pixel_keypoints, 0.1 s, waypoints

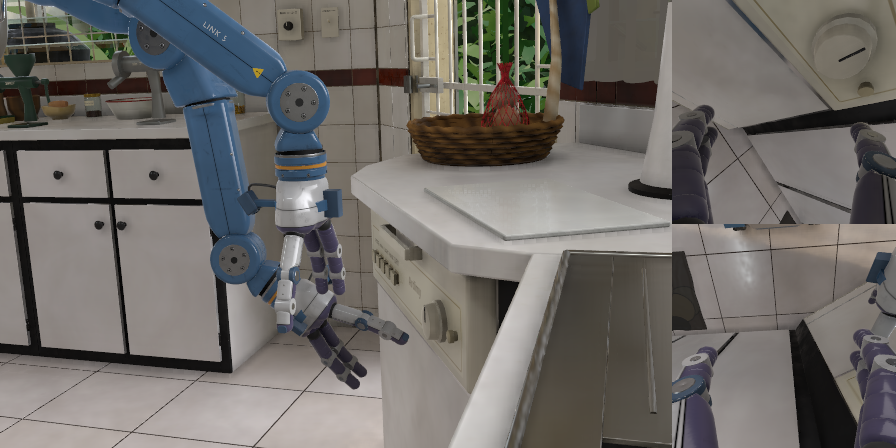R -32 90 986, 5 98 20, 33 -20 92, 126, tips 0 -75 146, 12 74 147, -12 74 147. L 54 184 1156, 81 59 0, 37 -49 -79, 126, tips 0 75 146, 12 -74 147, -12 -74 147. Camera 1151, -5 -98 -21

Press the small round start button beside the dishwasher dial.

R466462500449639500493585500t500500500i500500500m500500500 L440619509529664510490721510t500500500
